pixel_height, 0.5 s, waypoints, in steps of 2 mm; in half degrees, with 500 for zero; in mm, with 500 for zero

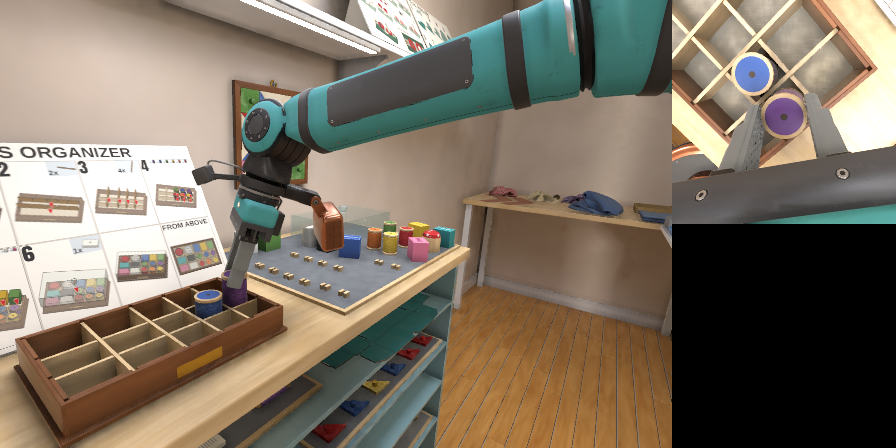R -150 205 516, -29 95 -11, -37 0 93, 37. Camera 1136, 1 22 97, 100 -4 0

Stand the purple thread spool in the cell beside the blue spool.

R233282458500500500495
